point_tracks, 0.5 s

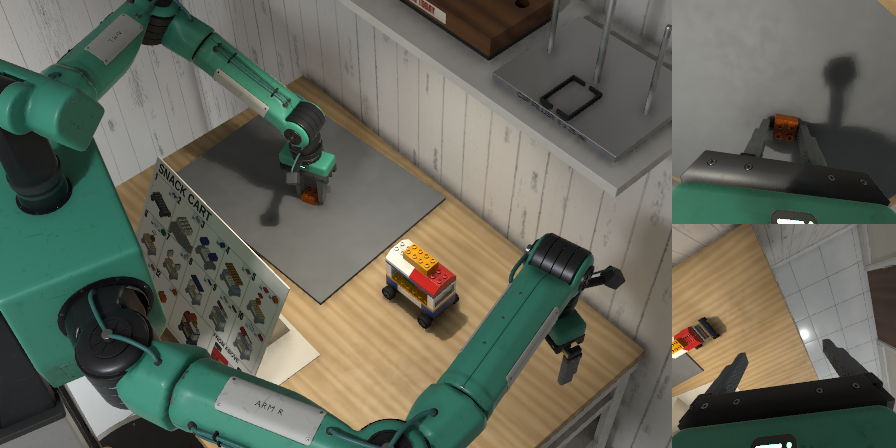R 317 187 1445, 6 63 78, 42 69 -59, 110. L -54 -70 2055, 6 63 78, -89 -31 32, 42. Base. Camera 1580, -6 -63 -78
0: (551.0, 300.9, 1.352)
1: (519.1, 313.6, 1.483)
2: (566.2, 378.4, 1.407)
10: (305.8, 153.2, 1.961)
11: (297.8, 186.6, 2.065)
12: (323.1, 195.2, 2.045)
base: (0.000, 0.000, 0.000)

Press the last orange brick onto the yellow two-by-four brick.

0: (550.8, 301.0, 1.352)
1: (518.7, 313.7, 1.483)
2: (565.8, 378.6, 1.406)
10: (305.5, 154.9, 1.965)
11: (297.7, 188.2, 2.068)
12: (322.9, 196.7, 2.048)
